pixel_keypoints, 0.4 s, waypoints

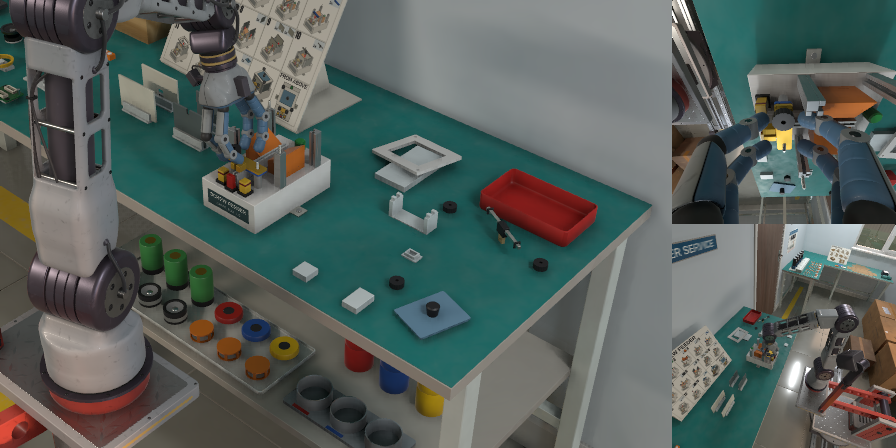R -163 -129 1816, 18 88 45, 65 -45 61, 31, tips 18 -24 147, 18 24 146, -18 23 146, -18 -23 146. Base. Camera 1100, 2 -80 -59

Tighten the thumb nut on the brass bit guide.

R388289500396394502412380498t500506499i500493500m500494500r500506500 B500500500
